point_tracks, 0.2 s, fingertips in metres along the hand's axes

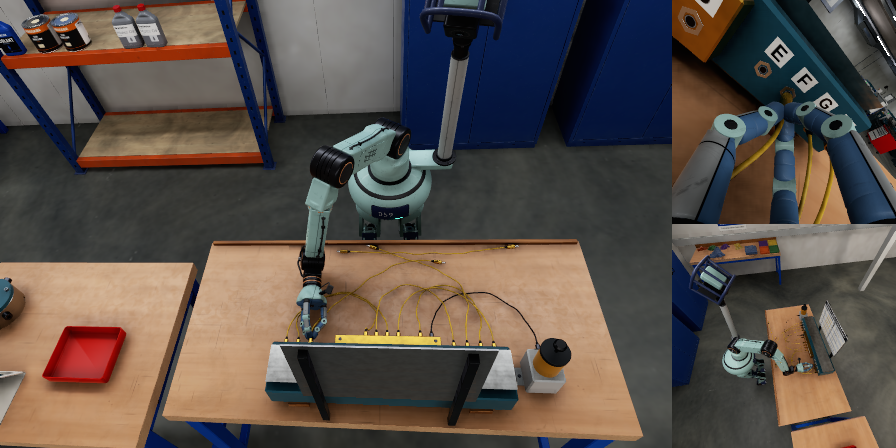R -76 331 1356, 1 85 -53, -99 -9 -15, 0, tips 0 -7 148, 6 4 147, -6 4 148. Base. Camera 1310, -10 -62 -78
0: (310.8, 295.7, 1.420)
1: (313.2, 333.0, 1.357)
2: (306.6, 332.7, 1.354)
3 thumb: (0.000, -0.007, 0.148)
4 index: (0.006, 0.004, 0.147)
5 middle: (-0.006, 0.004, 0.148)
base: (0.000, 0.000, 0.000)

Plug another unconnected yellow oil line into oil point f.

0: (310.7, 298.9, 1.413)
1: (313.1, 336.6, 1.350)
2: (306.5, 336.2, 1.347)
3 thumb: (0.000, 0.003, 0.143)
4 index: (-0.007, -0.004, 0.141)
5 middle: (0.005, -0.004, 0.140)
